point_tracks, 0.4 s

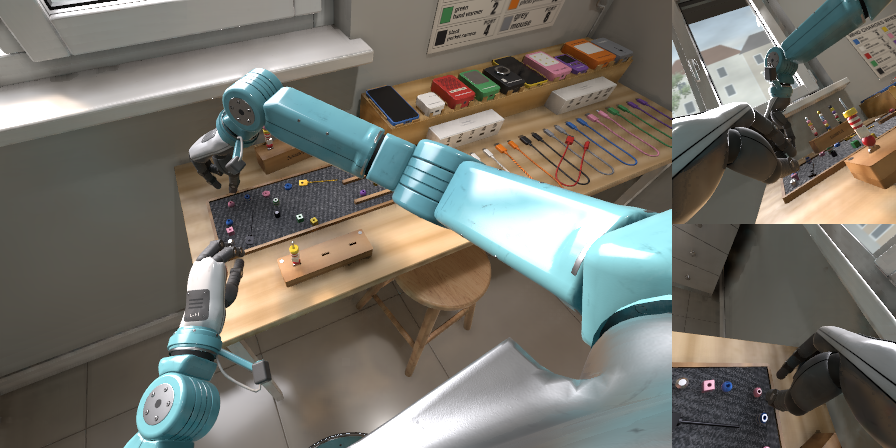R -218 -75 626, 0 59 81, -95 -25 19, 9, tips 15 29 124, 15 63 125, 6 43 74. L -164 59 535, 11 -29 95, 17 95 27, 2, tips 15 -38 124, 21 -55 125, 4 -56 125. Base. Camera 523, 0 -60 -80
0: (202.1, 133.8, 0.530)
1: (229.4, 185.9, 0.624)
2: (216.2, 182.5, 0.629)
3: (0.015, 0.029, 0.124)
4: (0.015, 0.063, 0.125)
5: (0.006, 0.043, 0.074)
10: (199.0, 295.0, 0.421)
11: (237.8, 264.8, 0.538)
12: (234.5, 252.4, 0.532)
13: (0.015, -0.038, 0.124)
14: (0.021, -0.055, 0.125)
15: (0.004, -0.056, 0.125)
base: (0.000, 0.000, 0.000)

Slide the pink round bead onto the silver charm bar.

0: (203.5, 138.0, 0.535)
1: (230.4, 189.0, 0.629)
2: (217.2, 185.5, 0.635)
4: (0.015, 0.064, 0.126)
5: (0.006, 0.043, 0.073)
10: (199.0, 295.0, 0.421)
11: (237.8, 264.8, 0.538)
12: (234.4, 252.4, 0.532)
14: (0.021, -0.056, 0.125)
